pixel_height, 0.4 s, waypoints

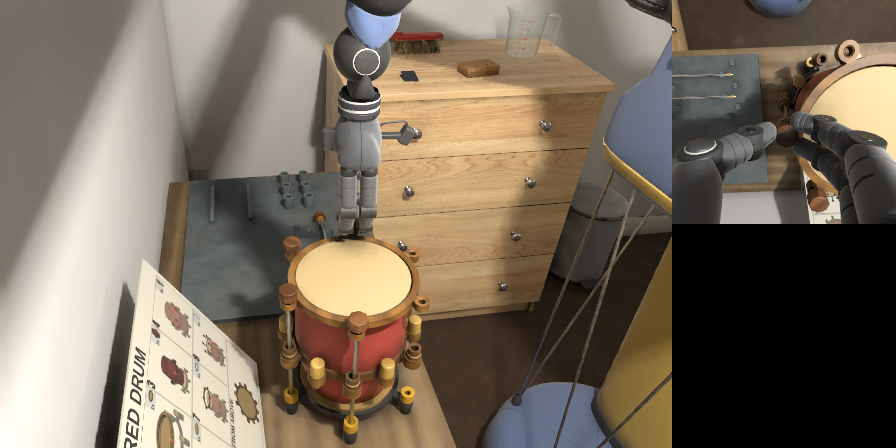R 41 508 732, 0 100 -1, 7 -1 -100, 15, tips 0 -19 176, 15 16 177, -15 21 178. Base. Camera 782, 2 58 81, 100 -3 0

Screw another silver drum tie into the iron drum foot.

R352217273500588501485t500510495i500495499m500488496
